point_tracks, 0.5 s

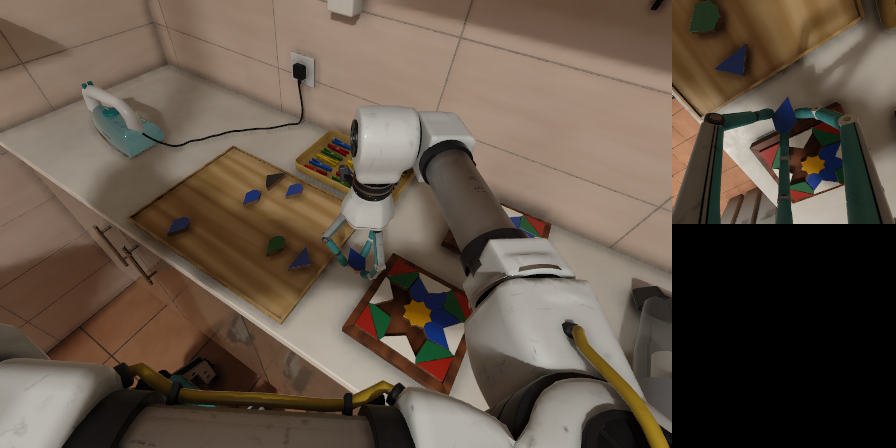R 42 77 629, -5 64 76, 100 7 1, 35, tips 0 -24 199, 21 12 200, -20 12 199. Base. Camera 598, 5 -64 -76
0: (363.9, 222.9, 0.537)
1: (342.6, 260.9, 0.629)
2: (370.2, 262.8, 0.629)
3: (0.000, -0.024, 0.199)
4: (0.021, 0.012, 0.200)
5: (-0.020, 0.012, 0.199)
base: (0.000, 0.000, 0.000)

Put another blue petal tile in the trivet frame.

0: (417.3, 251.7, 0.525)
1: (392.1, 288.6, 0.614)
2: (411.3, 285.5, 0.620)
3: (0.000, -0.019, 0.198)
4: (0.015, 0.009, 0.198)
5: (-0.015, 0.009, 0.198)
